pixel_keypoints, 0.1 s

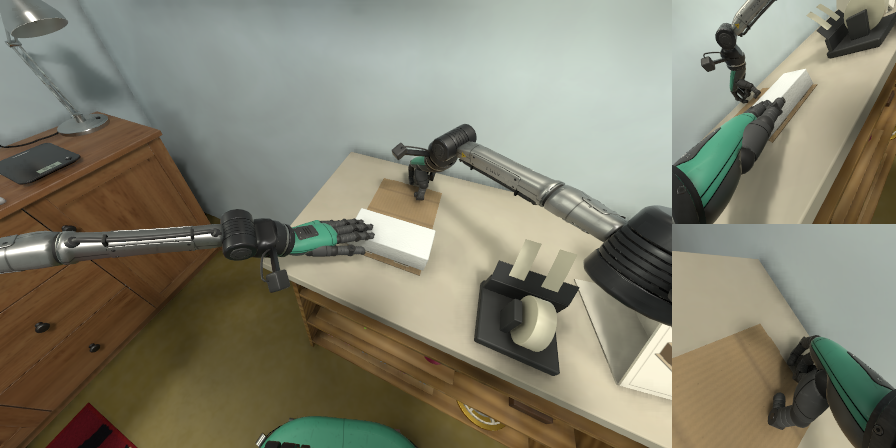R 222 -93 696, 2 72 69, -1 -69 72, 27, tips 16 17 107, 16 76 108, 6 43 74, -10 40 66, -21 39 59. L -4 87 532, 28 61 74, -82 55 -14, 32, tips 56 -104 74, 27 -145 95, 5 -157 97, -17 -148 93, -39 -120 89. Base. Camera 456, -1 -67 -74

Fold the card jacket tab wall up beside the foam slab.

R586394496577459501574446492t499500500i500500500m500500500l500500500 L479513513488570509505552510t501500500i500502501m499505506r499503504l499498497 B500500500
